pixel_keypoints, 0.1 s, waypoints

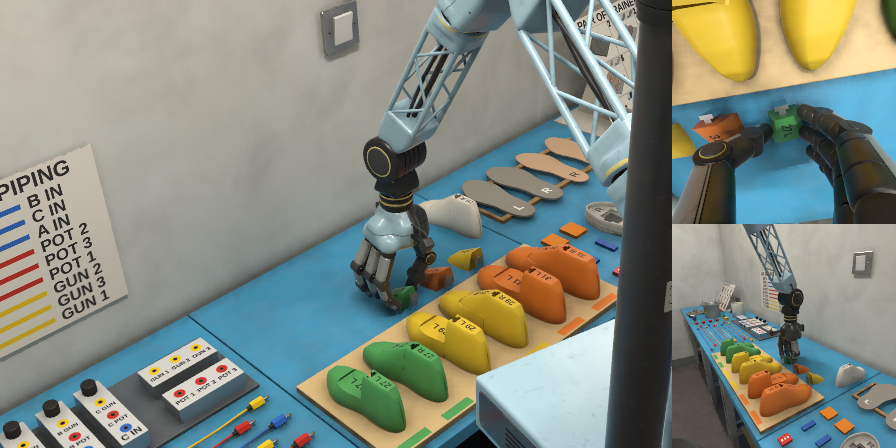R 117 116 1761, 6 85 52, -88 29 -38, 34, tips 0 -26 176, 30 25 181, 0 30 180, -30 44 178. Camera 1067, -9 -85 -53

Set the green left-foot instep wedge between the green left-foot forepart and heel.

R560503498570580496552591499t500515495i500490497m500490498r500500500
